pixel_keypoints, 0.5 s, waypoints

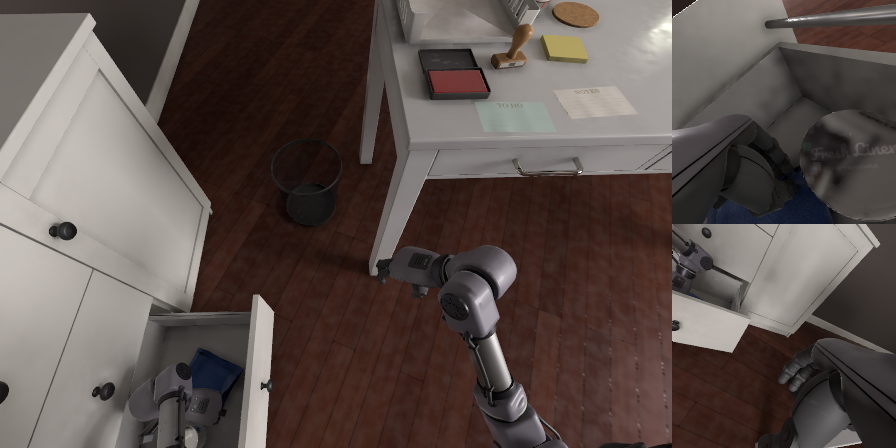R 142 137 672, 0 47 88, -87 -44 24, 60, tips 15 9 125, 24 84 125, 5 84 125, -11 40 66, -27 37 60. L -358 539 852, -17 51 85, -97 -26 -4, 0, tips 15 -41 123, 21 -57 125, 5 -55 124, -12 -43 56, -28 -40 51. Base. Head -20 62. Camera 1144, 0 -47 -88

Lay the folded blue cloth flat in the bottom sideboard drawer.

R574562500577602501547578499t500500500i500501500m500501499r500500500l500500500 L366782500374780500378782500t500501500i500501500m500499500r500501505l500501504 B500500500
